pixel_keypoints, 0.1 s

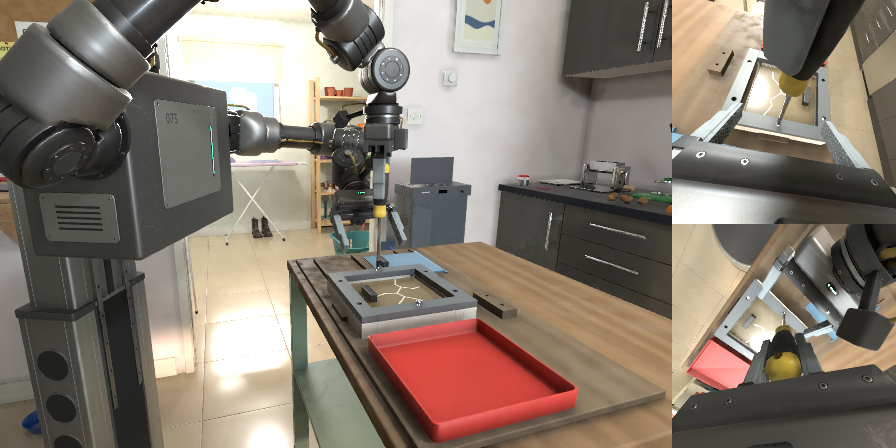R 84 -62 729, 0 97 23, 28 -22 93, 33. L 74 33 767, 24 77 -59, -95 7 -29, 110. Base. Camera 1216, 0 -97 -23

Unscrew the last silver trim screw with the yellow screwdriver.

R546343494543442517545440475 L520457500 B500500500
